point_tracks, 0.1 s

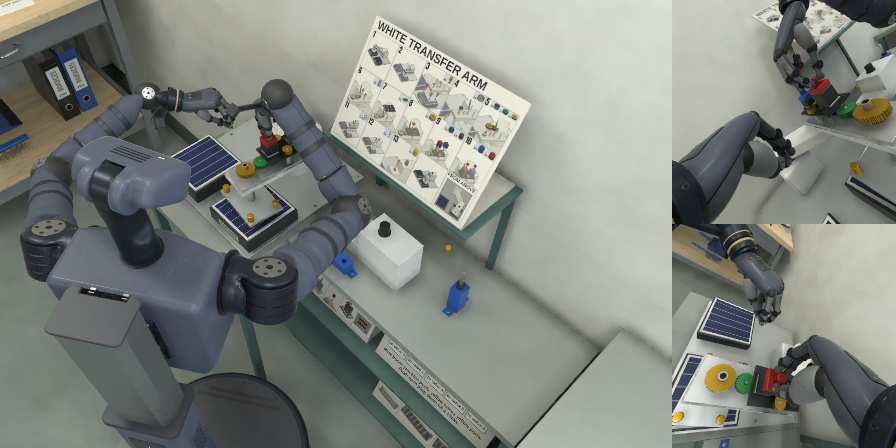R -177 -235 1551, 2 63 78, -35 -73 59, 13, tips 15 32 125, 24 59 126, 6 60 126, -10 41 66, -22 39 60. L -295 -276 1653, 53 46 72, -84 44 33, 0, tips 11 -40 124, 23 -48 125, 6 -51 125, -10 -41 61, -22 -40 55. Base. Camera 2101, -2 -62 -78
0: (260.9, 94.6, 1.458)
1: (268.1, 135.6, 1.541)
2: (264.6, 127.5, 1.561)
3: (0.015, 0.032, 0.125)
4: (0.024, 0.059, 0.126)
5: (0.006, 0.060, 0.126)
6: (-0.010, 0.041, 0.066)
7: (-0.022, 0.039, 0.060)
10: (197.2, 95.4, 1.567)
11: (224.5, 124.0, 1.656)
12: (230.1, 120.4, 1.650)
13: (0.011, -0.040, 0.124)
14: (0.023, -0.048, 0.125)
15: (0.006, -0.051, 0.125)
16: (-0.010, -0.041, 0.061)
17: (-0.022, -0.040, 0.055)
base: (0.000, 0.000, 0.000)

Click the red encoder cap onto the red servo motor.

0: (260.8, 94.0, 1.457)
1: (267.3, 133.5, 1.544)
2: (265.2, 128.6, 1.556)
3: (0.015, 0.039, 0.123)
4: (0.024, 0.056, 0.126)
5: (0.006, 0.058, 0.126)
7: (-0.021, 0.039, 0.060)
10: (197.2, 95.4, 1.567)
11: (224.5, 124.0, 1.656)
12: (230.2, 120.4, 1.650)
13: (0.011, -0.043, 0.123)
14: (0.023, -0.049, 0.125)
15: (0.006, -0.049, 0.124)
16: (-0.010, -0.040, 0.061)
17: (-0.021, -0.040, 0.055)
